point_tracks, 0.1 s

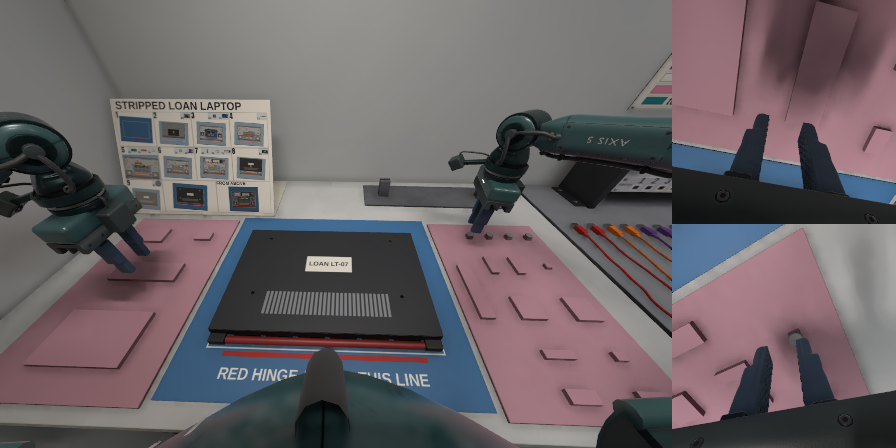R 326 -2 522, 0 77 63, 27 -61 75, 23. L -365 61 403, 1 75 66, 3 -66 75, 28. Base. Head -2 41. Camera 402, 0 -75 -66
0: (498.7, 175.6, 0.446)
1: (476.7, 228.2, 0.506)
2: (473.1, 216.9, 0.538)
10: (82.2, 202.9, 0.324)
11: (141.4, 247.0, 0.421)
12: (122.2, 267.8, 0.385)
base: (0.000, 0.000, 0.000)
head: (-0.041, 0.719)

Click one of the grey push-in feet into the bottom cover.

0: (501.0, 174.8, 0.451)
1: (478.0, 226.1, 0.514)
2: (475.0, 214.8, 0.546)
10: (83.0, 202.7, 0.325)
11: (141.6, 247.0, 0.422)
12: (122.4, 267.6, 0.386)
